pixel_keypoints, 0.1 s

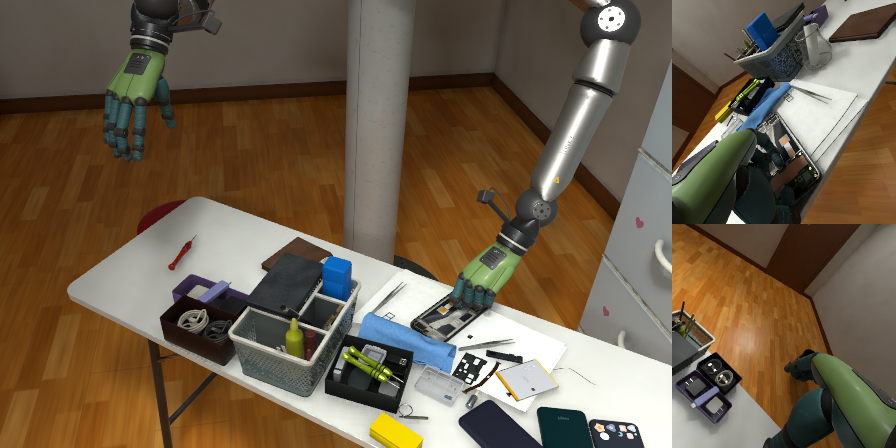R -302 -143 998, -1 81 59, -29 56 -78, 96, tips 15 -12 123, 21 106 124, 4 106 125, -13 107 122, -28 104 102. L 259 154 1160, -4 80 60, 81 -33 48, 16, tips 17 -25 107, 17 -67 108, 6 -44 64, -10 -42 57, -22 -42 52. Camera 811, 1 -81 -59

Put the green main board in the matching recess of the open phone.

R304266500 L644546500638615497629621503t500498499i500504499m500500500r500499499l500500500
